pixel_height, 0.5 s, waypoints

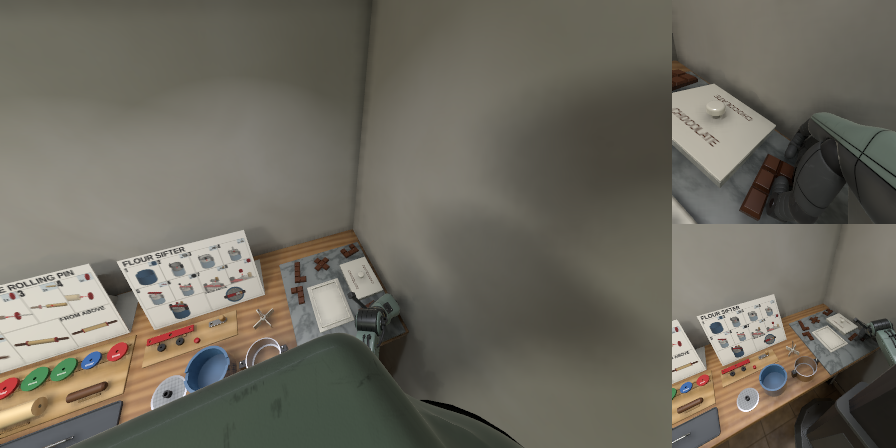R 165 898 359, -13 97 20, 85 0 52, 18, tips 22 30 129, 23 82 130, 8 52 90, -13 48 80. Base. Head 67 47. Camera 916, 0 74 68, 100 0 0

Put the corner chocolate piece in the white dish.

R376308016500500500493t500504500i500495500m500500500r500500500 B500500500 E500500
